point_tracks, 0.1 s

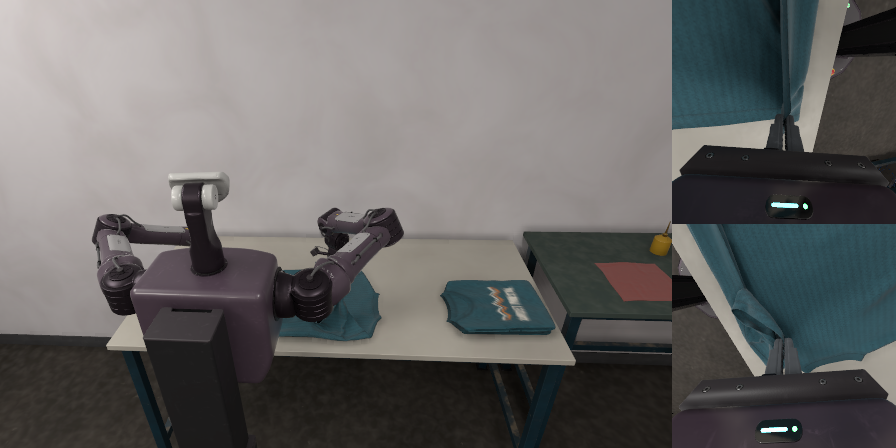R 6 243 1574, 2 92 39, 33 -38 87, 2. L -474 312 1583, 0 97 25, -8 25 -96, 3. Base. Camera 1123, -3 -87 -50
0: (336.3, 261.2, 1.527)
1: (335.7, 292.4, 1.565)
2: (337.8, 289.2, 1.584)
10: (200.9, 278.4, 1.553)
11: (202.5, 311.0, 1.572)
12: (204.8, 308.1, 1.595)
base: (0.000, 0.000, 0.000)

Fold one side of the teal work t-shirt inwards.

0: (336.5, 260.8, 1.559)
1: (336.2, 291.4, 1.596)
2: (338.0, 288.7, 1.613)
10: (202.5, 277.5, 1.571)
11: (203.6, 310.2, 1.585)
12: (206.1, 307.4, 1.609)
